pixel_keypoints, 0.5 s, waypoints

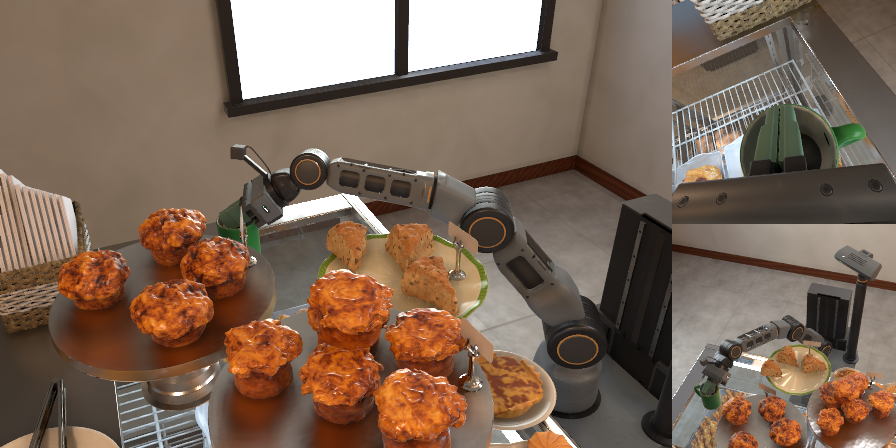R -205 -9 1222, -84 49 22, -8 -52 85, 0. Camera 711, -4 -86 -52

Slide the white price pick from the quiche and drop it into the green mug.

R444444500393497496394486504
